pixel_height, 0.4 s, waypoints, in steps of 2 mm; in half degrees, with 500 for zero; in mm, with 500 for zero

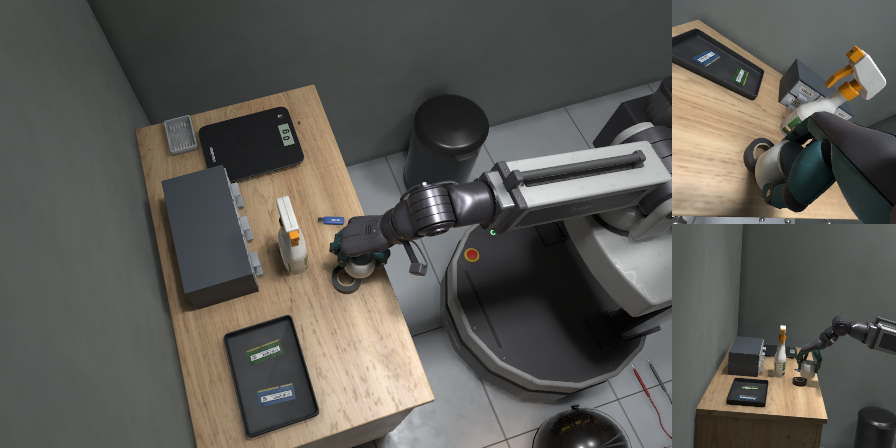R 44 1009 409, 0 100 0, -100 0 5, 55, tips 16 12 123, 21 81 123, 3 83 123, -13 77 119, -28 77 107. Camera 1859, 0 90 44, 100 0 0

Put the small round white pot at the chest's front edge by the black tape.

R369298422499489500485t500529492i499483498m502487498r501497500
